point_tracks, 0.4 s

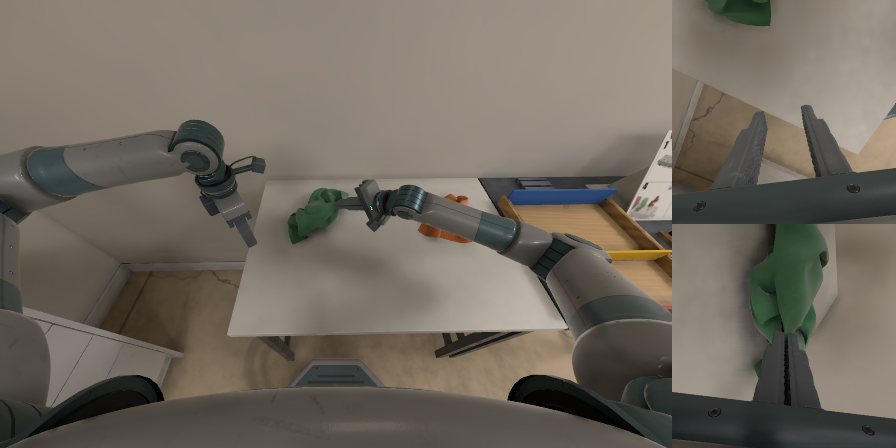R 18 -68 756, -64 -5 77, -45 -79 -42, 2. L -230 30 583, 0 61 79, 59 64 -49, 40. Base. Head 0 52. Camera 627, 0 -61 -79
0: (366.9, 202.3, 0.663)
1: (341.9, 205.7, 0.760)
2: (339.0, 200.2, 0.751)
10: (229.2, 203.0, 0.488)
11: (251.1, 242.3, 0.568)
12: (242.0, 226.8, 0.598)
base: (0.000, 0.000, 0.000)
head: (-0.001, 0.907)

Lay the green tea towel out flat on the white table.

0: (372.4, 197.2, 0.639)
1: (345.5, 201.1, 0.735)
2: (342.9, 196.0, 0.727)
10: (229.1, 203.0, 0.487)
11: (251.1, 242.3, 0.568)
12: (241.9, 226.8, 0.597)
head: (0.000, 0.907)
